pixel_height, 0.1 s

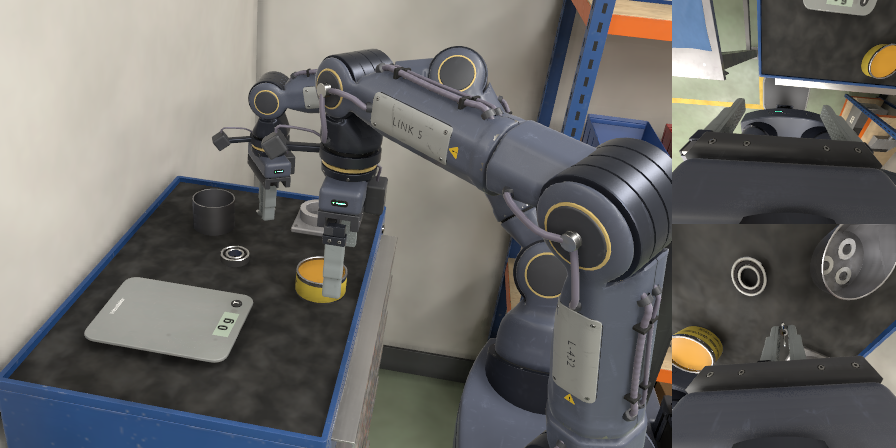R -82 628 1168, -1 100 0, -38 -1 93, 12. L 40 461 741, 0 100 0, 17 0 98, 110. Camera 696, 4 48 87, 100 -7 0

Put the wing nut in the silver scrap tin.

R255201080499508506489 L339259235500500500500
